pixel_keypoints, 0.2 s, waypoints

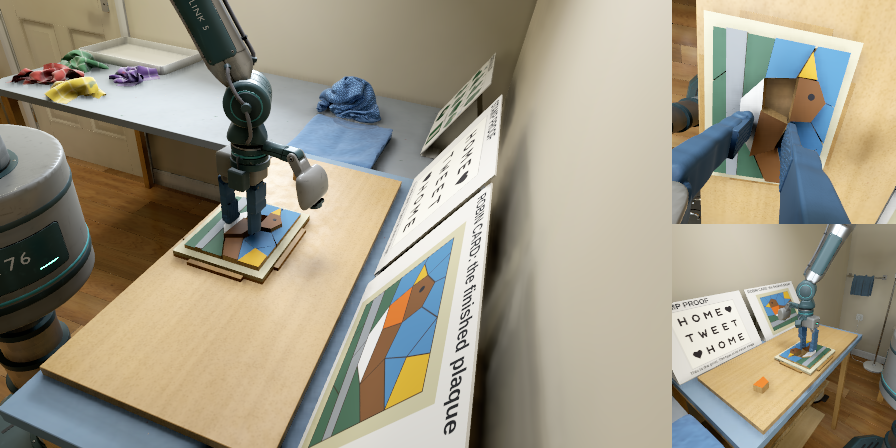R -162 2 826, -9 81 57, 90 32 -31, 39. Camera 554, 9 -81 -58

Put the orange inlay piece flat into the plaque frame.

R414414495403490495429505495
